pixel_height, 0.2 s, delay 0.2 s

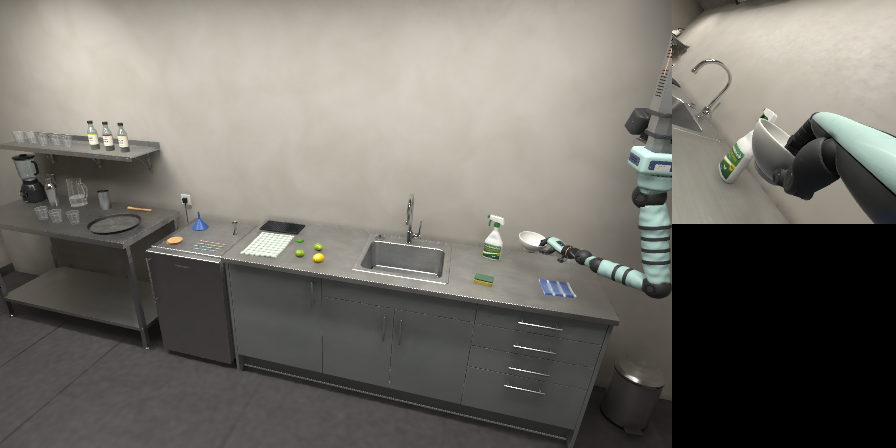R 1097 992 1967, -28 69 67, -27 -73 63, 0, tips 15 38 124, 21 52 126, 5 52 125, -12 57 121, -33 72 109. Base. Camera 1172, 0 40 92, 100 -1 0

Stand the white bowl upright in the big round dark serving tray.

R531250191500478501500t504528487i499482492m500493496r500498500l499500500
